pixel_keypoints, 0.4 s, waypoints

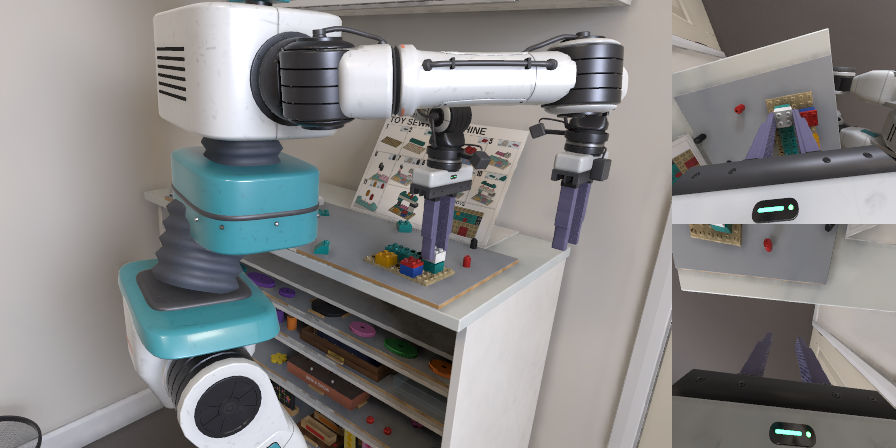R 430 30 932, -4 95 31, 71 -18 68, 44. L 193 52 975, -4 95 31, -75 17 -64, 30. Base. Camera 395, 5 -95 -30

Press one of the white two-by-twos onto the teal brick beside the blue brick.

R739430500 L601452502592542511598539491 B499500500
